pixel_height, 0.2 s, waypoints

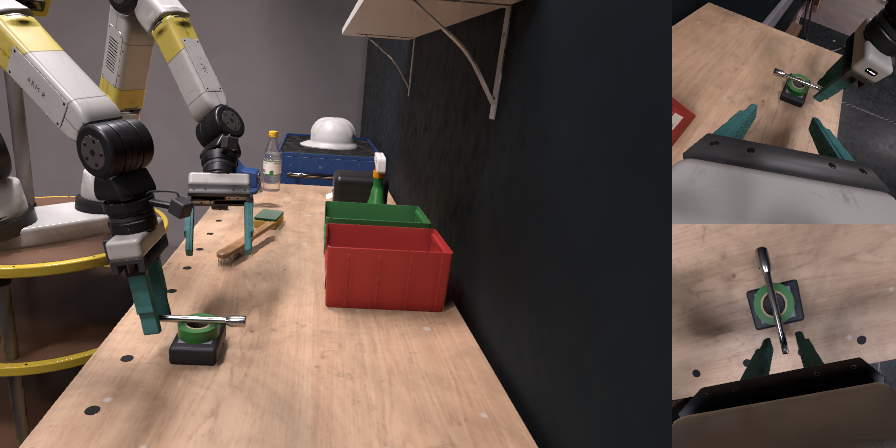R -249 376 687, 17 98 1, 4 0 -100, 40. L -187 311 837, 15 71 -69, -98 0 -21, 90. Camera 431, 2 29 96, 100 -7 0

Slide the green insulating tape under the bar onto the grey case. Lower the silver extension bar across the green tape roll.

R154310066 L218246120500500500500
